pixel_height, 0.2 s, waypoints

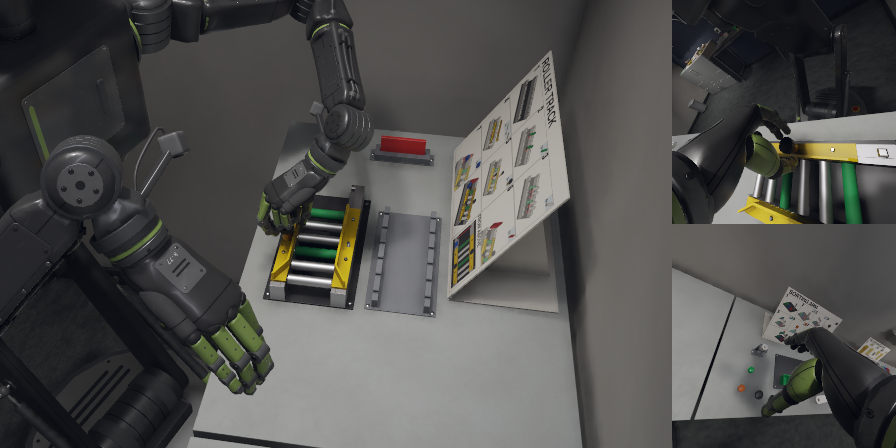R -119 618 459, 0 100 0, 88 0 -47, 96, tips 15 -12 123, 21 106 124, 4 106 125, -13 107 122, -28 104 102. L -77 909 938, -1 100 1, 94 1 35, 36, tips 15 -21 124, 24 -72 125, 6 -72 125, -10 -40 65, -21 -39 58. Base. Camera 991, 1 70 72, 100 -1 0

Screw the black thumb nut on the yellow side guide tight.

R213343373500500500500 L287222083499451500501t500499500i500500500m500500500r500500501l500500502 B500500500
